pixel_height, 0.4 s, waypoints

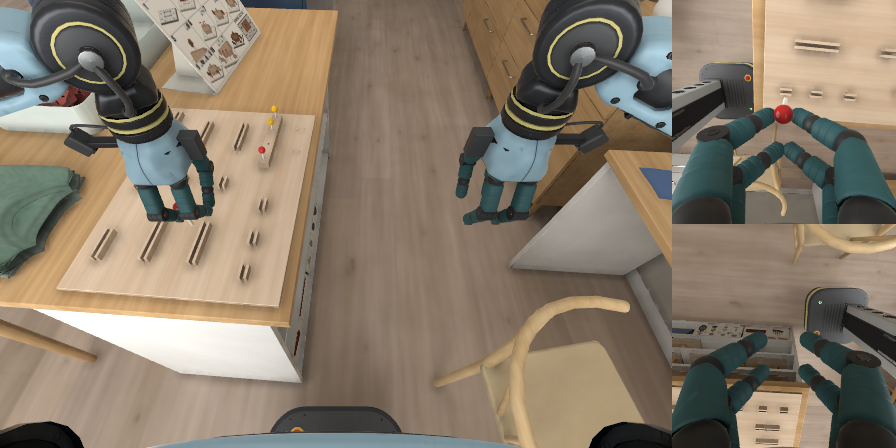R 200 338 271, 0 100 0, 0 0 -100, 29, tips 19 -23 131, 19 22 131, -19 23 131, -19 -23 131. L -196 339 267, 0 100 1, 0 -1 100, 12, tips 19 13 131, 19 -15 131, -19 -7 128, -19 7 128. Base. Head 0 55. Camera 580, 0 82 57, 100 0 0

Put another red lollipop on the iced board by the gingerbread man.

R479202241500500500500i500501500m500500500r500500500 L193204241500500500488t500493498i500511495m500502499r500497499 B428529592
